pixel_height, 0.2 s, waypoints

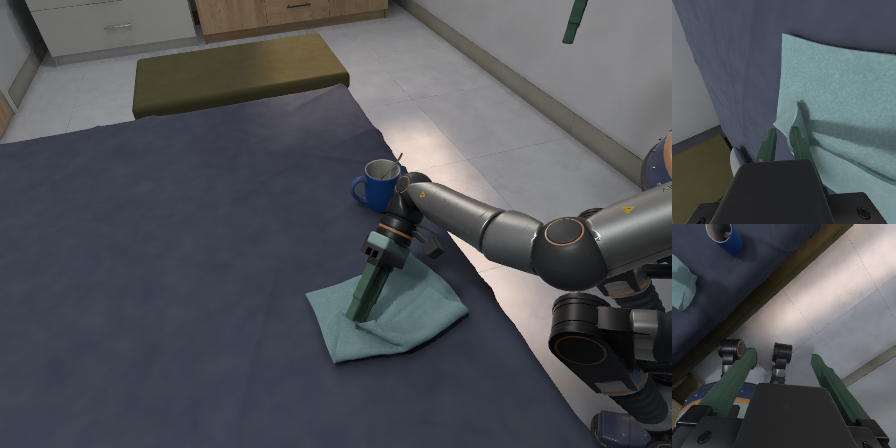R 430 310 854, -1 100 0, 48 0 88, 80. L 11 622 447, -45 65 -62, 54 75 38, 21. Camera 657, -3 68 73, 100 4 0

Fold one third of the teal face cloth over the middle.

R572027348 L357314035516501492513
